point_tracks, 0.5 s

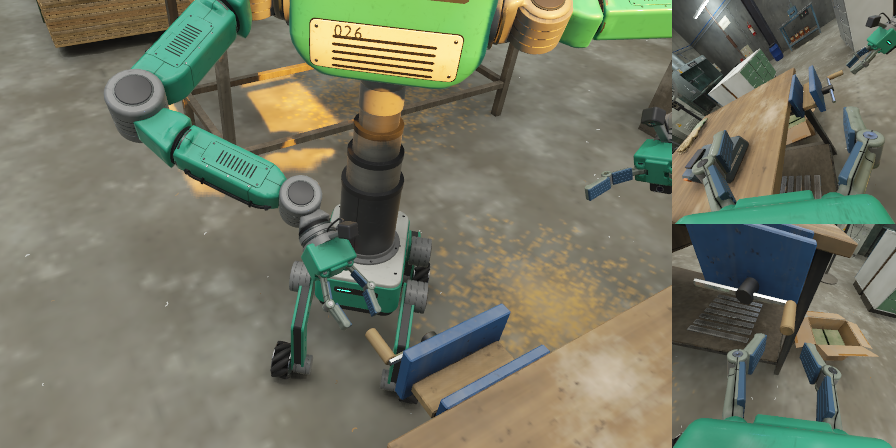R 37 146 856, 45 85 -27, -85 33 -41, 44. L 443 -30 796, -68 61 -41, -64 -23 73, 116. Camera 1463, 4 -74 -67
0: (324.4, 249.6, 0.889)
1: (374.6, 306.2, 0.869)
2: (341.1, 322.1, 0.842)
10: (666.5, 157.8, 0.845)
11: (587.1, 194.4, 0.846)
12: (683.3, 212.6, 0.746)

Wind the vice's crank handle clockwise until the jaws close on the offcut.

0: (328.9, 252.3, 0.889)
1: (378.3, 309.9, 0.867)
2: (344.4, 325.2, 0.842)
10: (666.2, 157.4, 0.845)
11: (586.8, 194.1, 0.846)
12: (682.9, 212.0, 0.746)
